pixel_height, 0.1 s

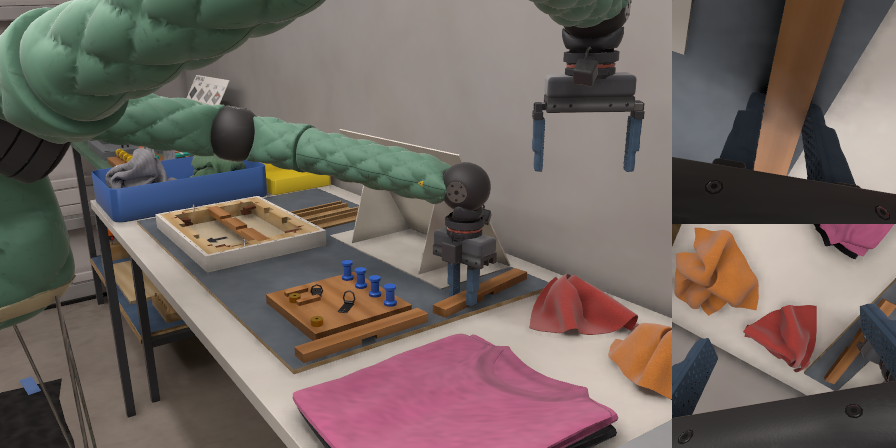R 341 208 901, 0 100 0, -98 0 19, 110. L 217 503 1118, 0 100 0, 65 0 -76, 29. Base. Camera 530, -1 30 95, 100 4 0

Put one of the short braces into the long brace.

R582161322500500500500 L462293030500500500471 B500500500
